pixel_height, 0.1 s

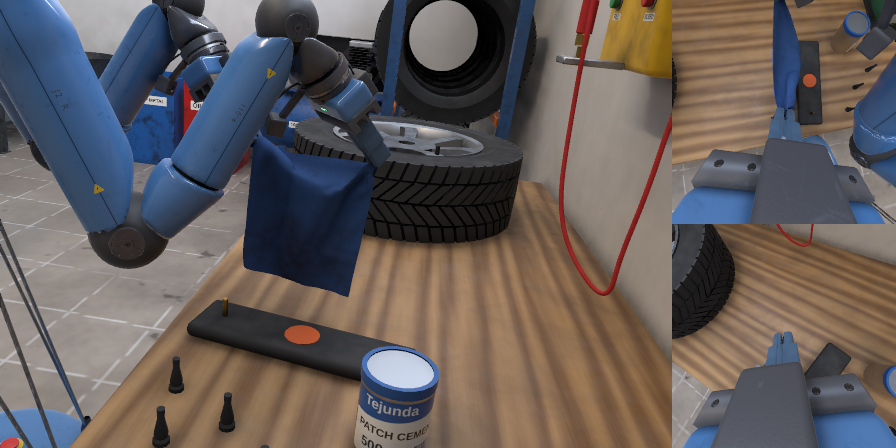R 75 186 803, 59 74 33, 49 0 -87, 3. L -113 191 860, 53 81 -25, -47 3 -88, 3. Camera 454, 3 35 94, 100 -9 0

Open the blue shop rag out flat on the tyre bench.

R377153267500500500501 L247135262513519494502
